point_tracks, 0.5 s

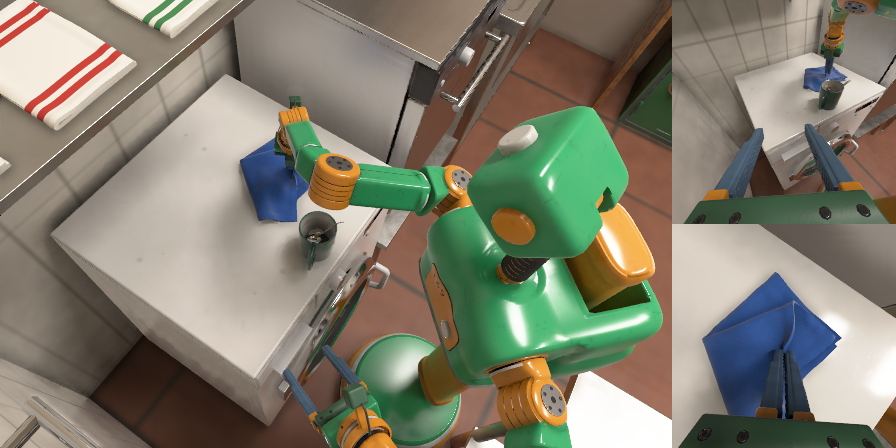R -97 -138 1144, -8 23 97, 99 11 6, 3. L -41 222 769, -50 -39 77, 84 -44 32, 60. Camera 1837, 8 -48 -88
0: (293.5, 143.9, 1.028)
1: (288.6, 163.3, 1.144)
2: (298.4, 164.4, 1.145)
10: (348.5, 417.8, 0.676)
11: (330.0, 351.0, 0.782)
12: (286.5, 378.0, 0.756)

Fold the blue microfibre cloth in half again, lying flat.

0: (293.5, 141.5, 1.021)
1: (289.0, 161.2, 1.137)
2: (298.0, 162.3, 1.138)
10: (348.9, 417.9, 0.676)
11: (330.3, 351.0, 0.781)
12: (286.8, 378.0, 0.756)
